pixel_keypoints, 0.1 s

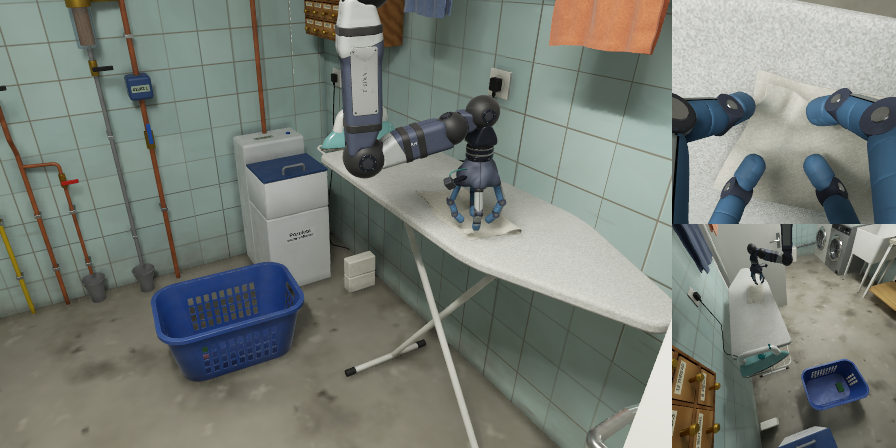R 329 -17 1168, 7 88 47, 16 -48 87, 52, tips 0 -37 147, 31 0 147, 0 32 147, -31 0 147. Base. Camera 1466, -2 -88 -47

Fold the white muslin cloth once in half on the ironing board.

R640418500638497504635479496t500503499i493500498m500492498r507500498 B500500500
